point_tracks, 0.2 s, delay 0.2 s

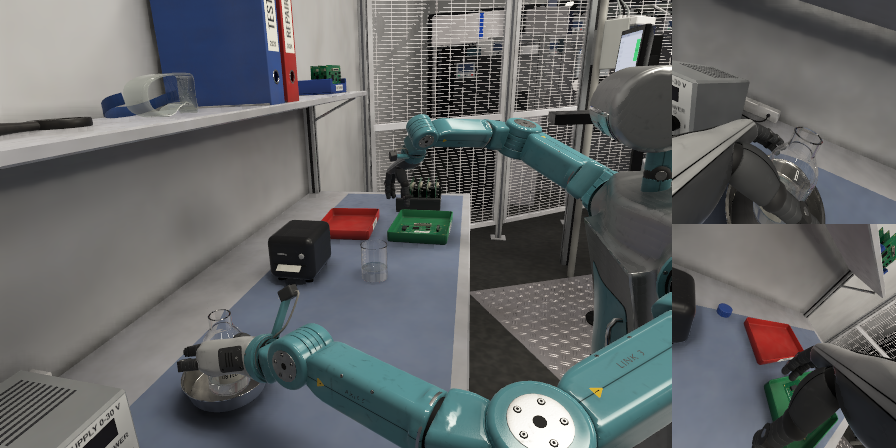R 179 -74 1237, 6 95 31, -35 -28 90, 83, tips 15 -2 124, 21 95 125, 4 96 125. L -187 209 721, -21 20 96, 96 -14 24, 96, tips 15 12 123, 21 -106 124, 4 -106 125. Camera 1362, -6 -95 -31
0: (396.5, 155.8, 1.200)
1: (405.9, 201.3, 1.191)
2: (388.9, 193.4, 1.284)
3: (0.015, -0.002, 0.124)
4: (0.021, 0.095, 0.125)
5: (0.004, 0.096, 0.125)
10: (220.0, 354.0, 0.606)
11: (258.4, 340.7, 0.734)
12: (187.7, 354.8, 0.707)
13: (0.015, 0.012, 0.123)
14: (0.021, -0.106, 0.124)
15: (0.004, -0.106, 0.125)

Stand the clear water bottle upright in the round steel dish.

3: (0.015, -0.003, 0.124)
10: (215.0, 346.5, 0.535)
11: (258.6, 333.2, 0.663)
12: (180.0, 348.5, 0.636)
13: (0.015, 0.013, 0.123)
